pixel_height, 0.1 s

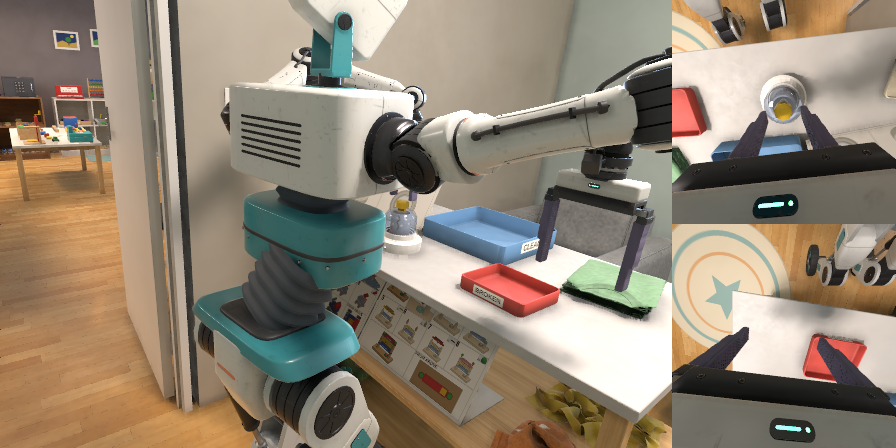R 448 297 711, 0 100 0, -59 0 80, 128. L 205 299 1195, 0 100 0, -62 0 78, 62. Base. Camera 460, 2 32 95, 100 -5 0

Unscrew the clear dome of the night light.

R579267163 L403199141500491500500 B500500500
